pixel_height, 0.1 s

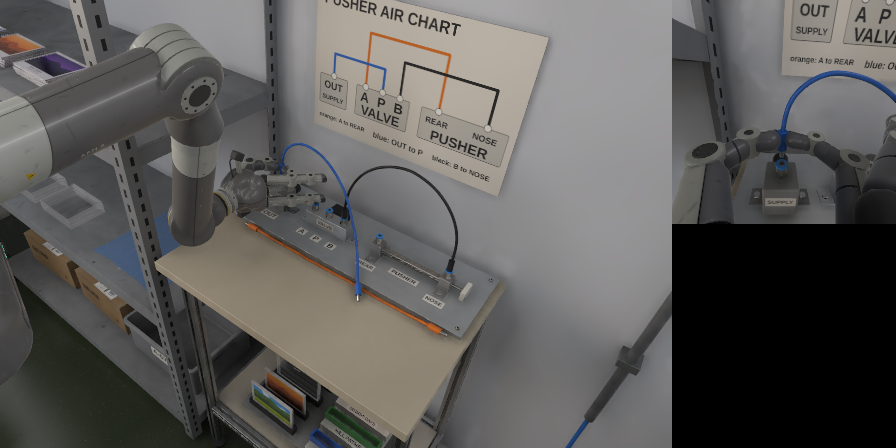R -91 631 997, 62 -1 79, 79 0 -62, 4, tips 0 -16 156, 30 126 155, 0 11 159, -30 121 160. Camera 752, 3 63 78, 100 -5 0

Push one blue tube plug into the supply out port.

R283168116500500500496t500512493i500500500m500478486r500500500
